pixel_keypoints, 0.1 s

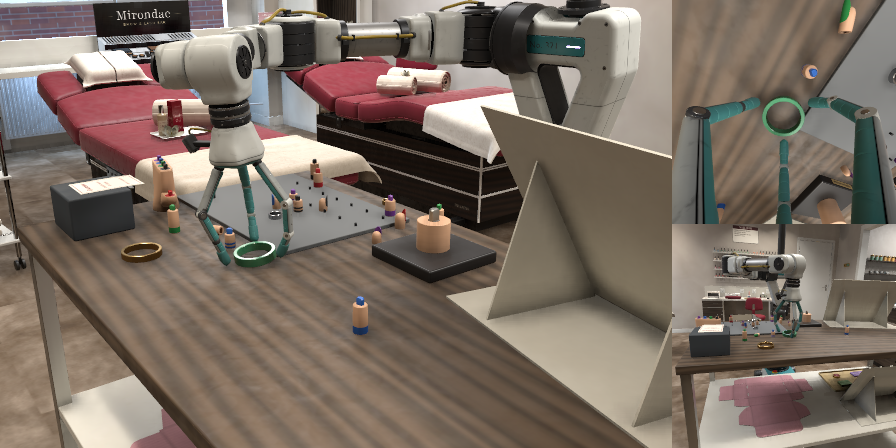R -130 38 1123, 11 91 39, 81 -31 50, 83, tips 0 -48 200, 42 24 199, -41 24 199. Base. Camera 1285, -2 -94 -33

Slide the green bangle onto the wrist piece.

R405428500390549501444520499t500503500i498498501m502499501 B500500500
